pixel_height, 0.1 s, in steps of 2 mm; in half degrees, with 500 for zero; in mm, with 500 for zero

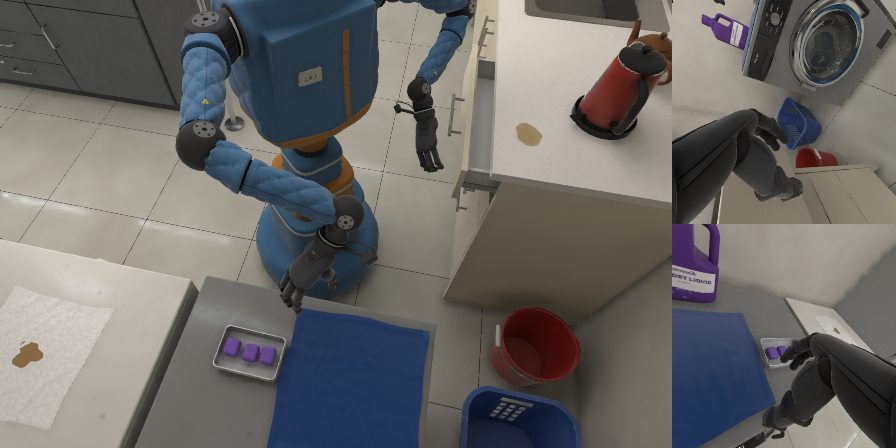R -53 899 377, 6 99 -10, -85 0 -53, 74, tips 17 3 124, 28 93 125, 6 93 124, -17 93 121. L 301 1083 916, 49 87 -11, 22 0 98, 54, tips 17 -11 124, 27 -82 125, 6 -82 125, -16 -83 121. Camera 1888, -1 85 53, 100 1 0

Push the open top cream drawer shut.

R312308473499500500501t500498500i500498500m500499500r500500500 L431159403t500500500i500500500m500500500r500500500
